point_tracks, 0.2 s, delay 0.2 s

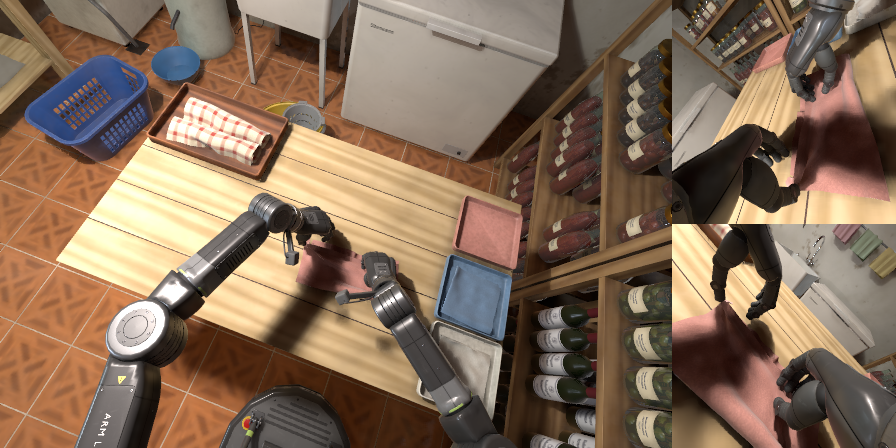R 83 132 870, -10 33 94, 1 -94 33, 15, tips 14 34 123, 21 64 125, 4 63 125, -12 59 122, -27 60 109. L -60 42 870, -13 40 91, -94 25 -24, 40, tips 15 -19 124, 21 -74 126, 4 -74 125, -13 -75 122, -27 -77 109. Base. Camera 858, 9 -38 -92
0: (375.5, 262.4, 0.758)
1: (365.7, 278.3, 0.865)
2: (365.4, 265.6, 0.876)
3: (0.014, 0.034, 0.123)
4: (0.021, 0.064, 0.125)
5: (0.004, 0.063, 0.125)
6: (-0.012, 0.059, 0.122)
7: (-0.027, 0.060, 0.109)
10: (316.4, 220.5, 0.761)
11: (302.2, 241.5, 0.863)
12: (323.5, 235.8, 0.877)
13: (0.015, -0.019, 0.124)
14: (0.021, -0.074, 0.126)
15: (0.004, -0.074, 0.125)
16: (-0.013, -0.075, 0.122)
17: (-0.027, -0.077, 0.109)
base: (0.000, 0.000, 0.000)

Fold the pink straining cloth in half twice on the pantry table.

0: (375.1, 264.1, 0.769)
1: (365.9, 280.8, 0.874)
2: (365.7, 267.1, 0.888)
3: (0.015, 0.031, 0.124)
4: (0.021, 0.063, 0.125)
10: (301.8, 214.1, 0.760)
11: (287.5, 236.1, 0.861)
12: (312.0, 229.8, 0.878)
13: (0.012, -0.015, 0.124)
14: (0.021, -0.075, 0.126)
15: (0.004, -0.075, 0.126)
base: (0.000, 0.000, 0.001)
